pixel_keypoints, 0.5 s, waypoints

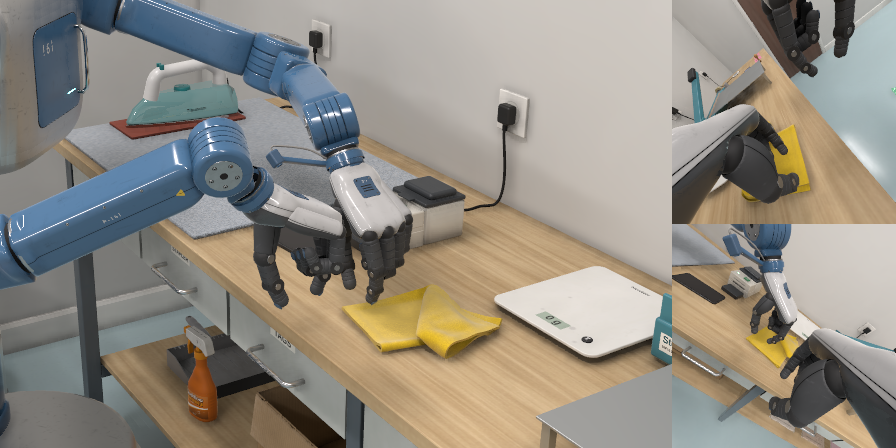R -54 95 1624, 2 90 43, 83 -25 49, 22, tips 21 36 177, 22 97 178, 9 62 106, -14 57 94, -31 56 85. L 41 101 1813, -1 92 38, -56 -32 76, 23, tips 21 -36 177, 21 -97 178, 9 -62 106, -14 -57 94, -30 -55 84. Camera 861, 2 -92 -39

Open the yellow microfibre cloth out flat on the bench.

R459485500451600501474590499t500500500i500500500m499500500r500500500l500500500 L524492501515586500528599502t500498500i500502500m500500500r500500500l501500500
